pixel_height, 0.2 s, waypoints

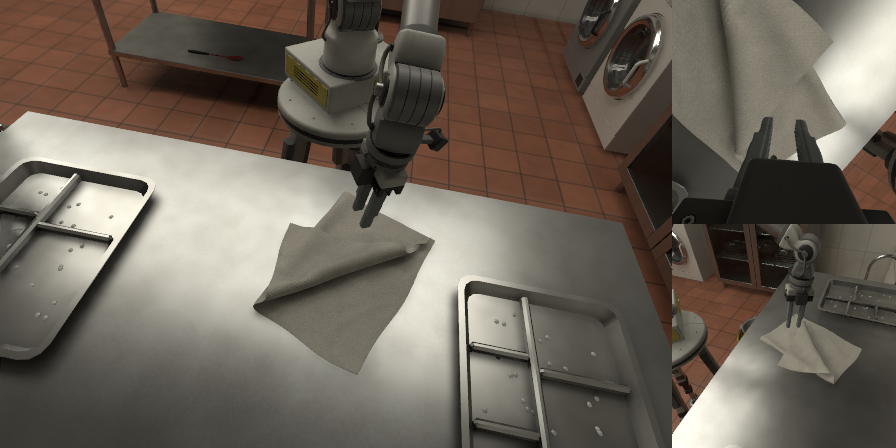R 89 499 456, -10 99 11, -33 -14 93, 24. Camera 577, 7 76 65, 100 -9 0

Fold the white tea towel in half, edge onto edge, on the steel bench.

R327207072492534497500
